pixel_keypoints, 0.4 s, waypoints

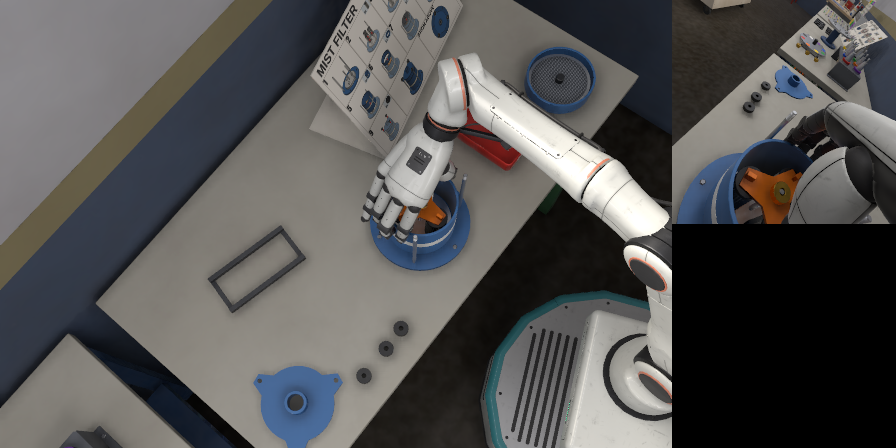R 164 -36 1392, 10 32 94, -63 75 -19, 136, tips 27 -20 174, 30 140 177, 5 140 176, -19 131 172, -40 158 138. Camera 2308, -9 -31 -95

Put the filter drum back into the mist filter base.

R585438502606431501561514503t497522505i499493501m501488500r501489500l500500500
